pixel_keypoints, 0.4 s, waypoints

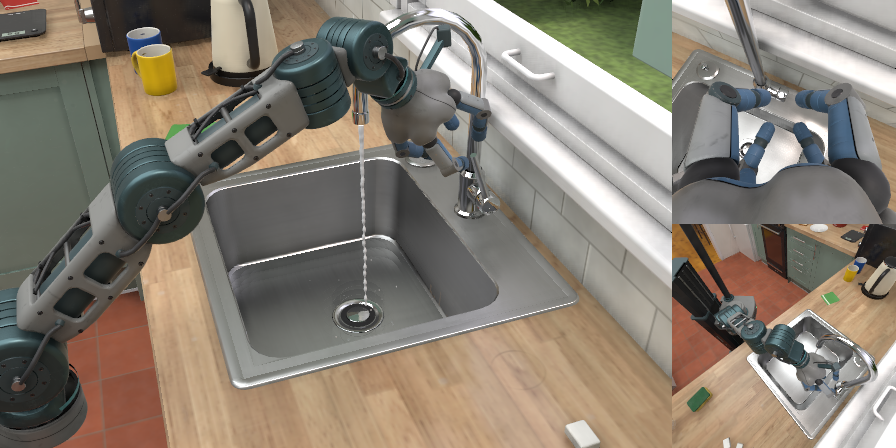R 171 -117 1079, 58 34 74, 11 87 -49, 49, tips 0 -36 157, 33 0 157, 0 32 157, -32 0 157. Camera 1623, -4 -82 -57

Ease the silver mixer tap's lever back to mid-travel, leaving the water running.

R550299451592334454600390455t500502501i501500500m500501500r499500501
